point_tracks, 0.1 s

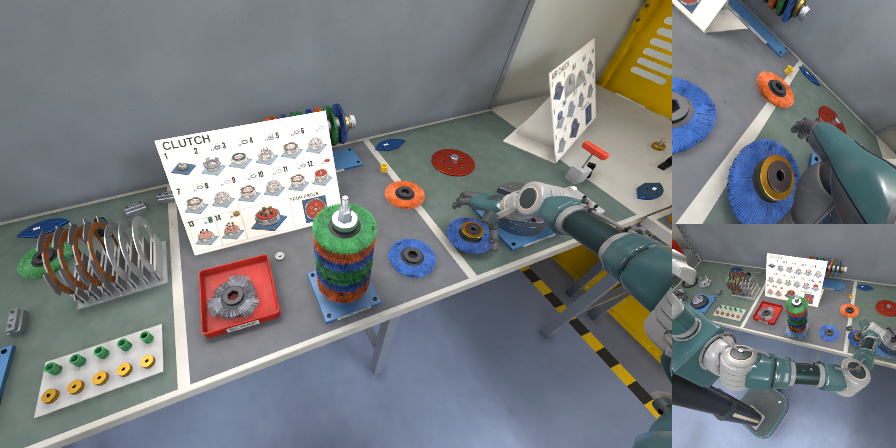R 363 9 833, 4 63 78, -38 -71 59, 96, tips 15 -30 112, 21 124 113, 4 124 114, -12 124 110, -29 119 91. Base. Head -3 49. Camera 691, 0 -66 -75
0: (488.0, 194.6, 0.740)
1: (487.1, 242.8, 0.799)
2: (459.1, 211.3, 0.867)
3: (0.015, -0.030, 0.112)
4: (0.021, 0.124, 0.113)
5: (0.004, 0.124, 0.114)
6: (-0.012, 0.124, 0.110)
7: (-0.029, 0.119, 0.091)
base: (0.000, 0.000, 0.000)
head: (-0.060, 0.849)

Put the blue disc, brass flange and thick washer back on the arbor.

0: (483.3, 202.9, 0.760)
1: (482.8, 249.3, 0.818)
2: (455.7, 218.0, 0.887)
3: (0.015, -0.031, 0.111)
4: (0.021, 0.125, 0.112)
6: (-0.012, 0.125, 0.110)
7: (-0.029, 0.120, 0.089)
